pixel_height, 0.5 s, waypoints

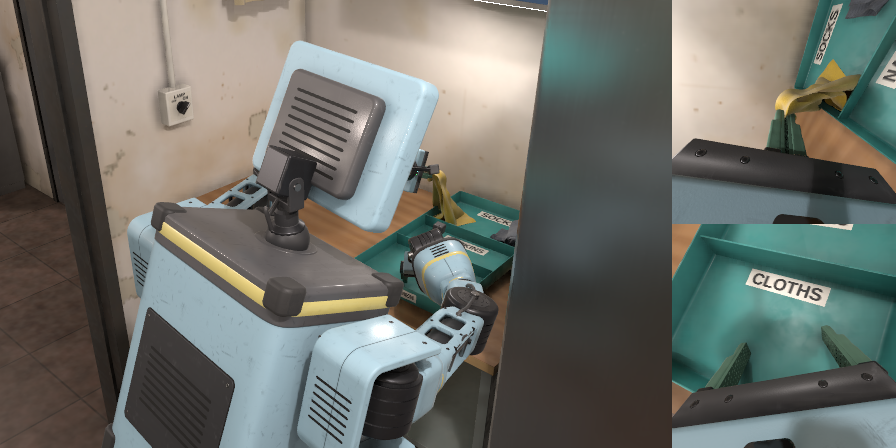R 225 946 1479, 12 78 61, 99 -1 -17, 100. L 248 785 1753, 58 41 71, -27 91 -32, 2. Base. Camera 969, 0 47 88, 100 0 0

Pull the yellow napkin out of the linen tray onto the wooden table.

R428282012499500502501 L429167197500501499498 B500500500
